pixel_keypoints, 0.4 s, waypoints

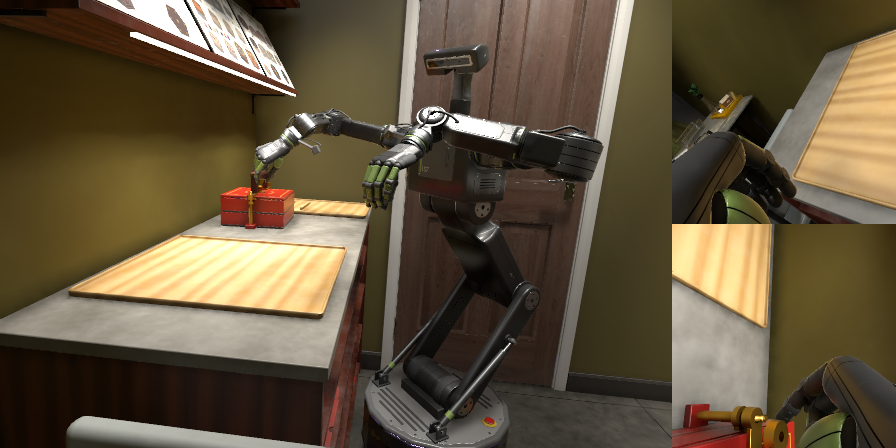R -241 -147 1399, -40 76 52, -68 13 -72, 11, tips 16 29 124, 16 66 125, 6 45 63, -10 42 56, -21 41 51. L 90 -46 914, -20 98 7, 73 10 68, 24, tips 15 -27 124, 21 -66 125, 4 -67 126, -12 -66 122, -27 -69 109. Base. Camera 1196, 4 -98 -22

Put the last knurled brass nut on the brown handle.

R432388496423433493418434499t501510497i500490498m500500500r500499500l500500500 L552384500549468502533464498t500500500i500500500m500500500r500500500l500500500 B500500500
